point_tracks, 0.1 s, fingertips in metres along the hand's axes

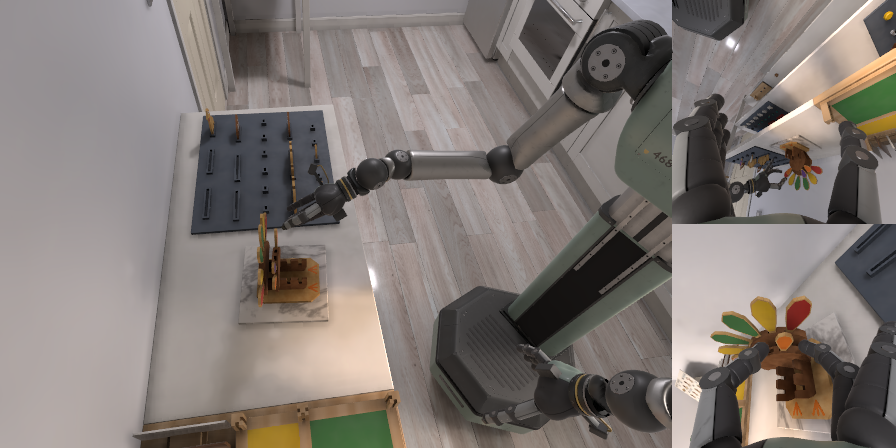R -114 -3 988, -86 51 2, -6 -15 99, 34, tips 0 -27 145, 23 102 130, 0 25 146, -23 102 129. L 326 301 749, -34 28 90, -69 57 -44, 126, tips 0 76 145, 23 -74 147, 0 -74 147, -23 -74 147. Base. Camera 954, 4 -58 -81
0: (330.7, 196.8, 0.985)
1: (287.7, 223.4, 0.961)
2: (289.0, 220.3, 1.014)
3 thumb: (0.000, -0.027, 0.145)
4 index: (0.023, 0.102, 0.130)
5 middle: (0.000, 0.025, 0.146)
6 ring: (-0.023, 0.102, 0.129)
10: (566.6, 391.5, 0.641)
11: (490.5, 416.2, 0.717)
12: (530.1, 357.2, 0.781)
13 thumb: (0.000, 0.076, 0.145)
14 index: (0.023, -0.074, 0.147)
15 middle: (0.000, -0.074, 0.147)
16 ring: (-0.023, -0.074, 0.147)
base: (0.000, 0.000, 0.000)

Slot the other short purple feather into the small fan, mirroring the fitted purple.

0: (339.6, 184.1, 0.995)
1: (297.5, 211.0, 0.976)
2: (298.1, 206.6, 1.029)
10: (566.8, 391.3, 0.641)
11: (490.7, 416.0, 0.717)
12: (530.3, 357.1, 0.781)
